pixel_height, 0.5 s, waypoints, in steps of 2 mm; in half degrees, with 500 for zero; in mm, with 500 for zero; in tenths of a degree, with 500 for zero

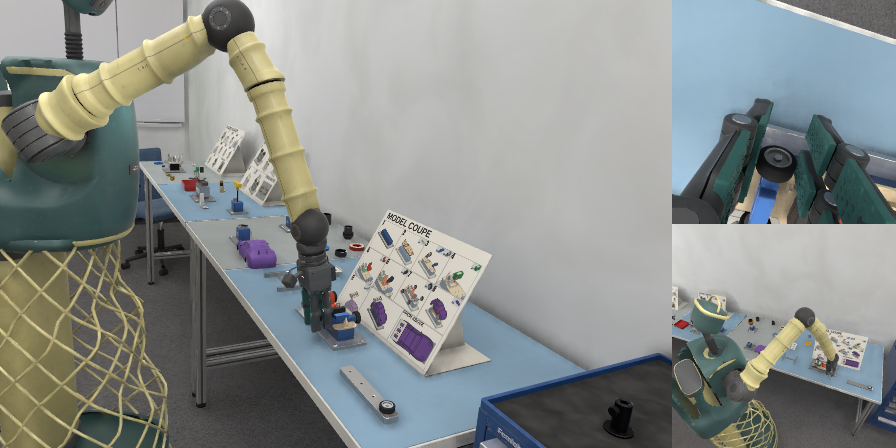R -11 561 1200, 13 99 6, -43 0 90, 29. Base. Camera 1472, 1 26 97, 100 -6 0

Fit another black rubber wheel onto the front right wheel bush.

R317318455500500500515
